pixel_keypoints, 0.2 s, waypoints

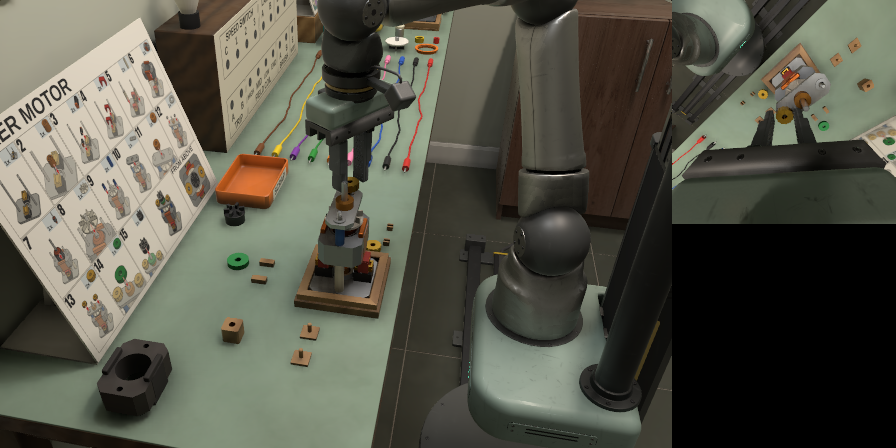R 19 -63 841, 1 82 58, -73 40 -56, 28. Camera 597, 0 -81 -58

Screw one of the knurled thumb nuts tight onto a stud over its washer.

R514301500519414506507442494
